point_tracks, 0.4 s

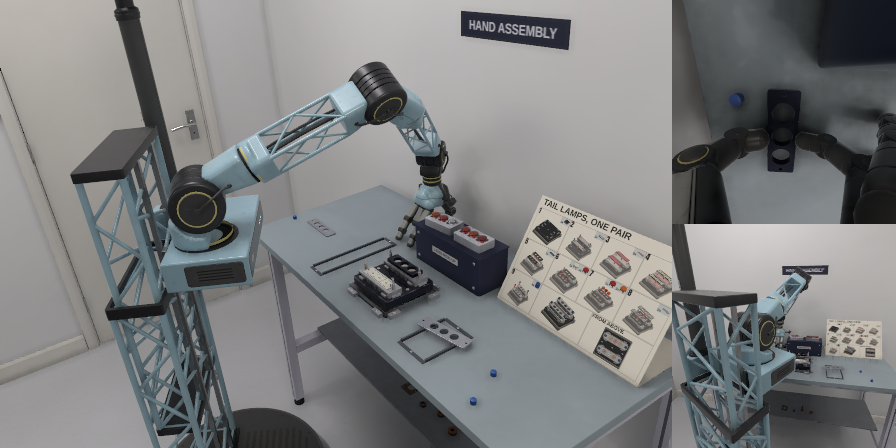R 328 23 1916, 11 88 46, -86 32 -40, 31, tips 0 -30 158, 30 120 161, 0 24 159, -30 121 160. Base. Camera 936, -10 -88 -46
0: (431.8, 197.4, 1.861)
1: (439.0, 227.3, 1.926)
2: (427.1, 232.2, 1.906)
3: (0.000, -0.030, 0.158)
4: (0.030, 0.120, 0.161)
5: (0.000, 0.024, 0.159)
6: (-0.030, 0.121, 0.160)
base: (0.000, 0.000, 0.000)

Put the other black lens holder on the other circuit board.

0: (431.7, 194.1, 1.856)
1: (437.2, 225.0, 1.918)
2: (428.9, 228.3, 1.904)
3: (0.000, -0.027, 0.157)
4: (0.030, 0.108, 0.169)
5: (0.000, 0.019, 0.158)
6: (-0.030, 0.108, 0.169)
